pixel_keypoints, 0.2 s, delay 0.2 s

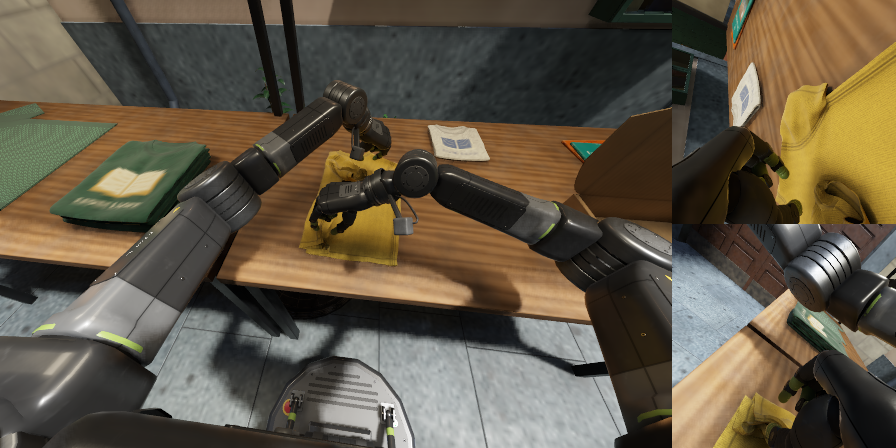R -23 10 501, -29 56 78, -95 -24 -18, 13, tips 15 27 124, 15 67 125, 7 43 74, -10 40 66, -21 39 60. L 97 -196 658, -13 23 96, -99 8 -15, 14, tips 15 -27 124, 15 -67 125, 7 -43 74, -10 -40 66, -21 -39 60. Base. Camera 1294, -1 -61 -79

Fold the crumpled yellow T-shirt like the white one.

R535430441521490461509485469t500500500i500500500m500500499r500500500l500500500 L543349472527393478535391475t500500500i500500500m500500500r500500499l500500500 B500500500
